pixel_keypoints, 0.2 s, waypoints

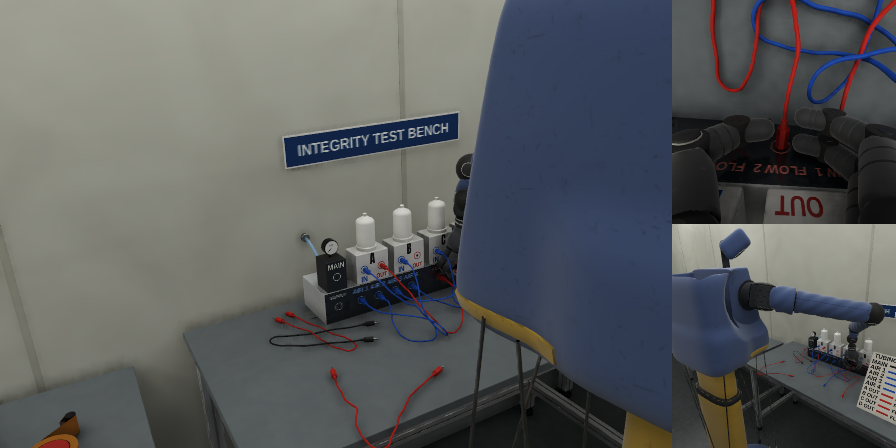R 399 165 1752, 1 91 41, -88 20 -43, 19, tips 0 -22 159, 15 20 160, -15 20 160. Base. Camera 799, -6 -94 -32

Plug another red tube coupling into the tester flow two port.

R630525484633573486621578484t500497500i500503500m500502500 B500500500
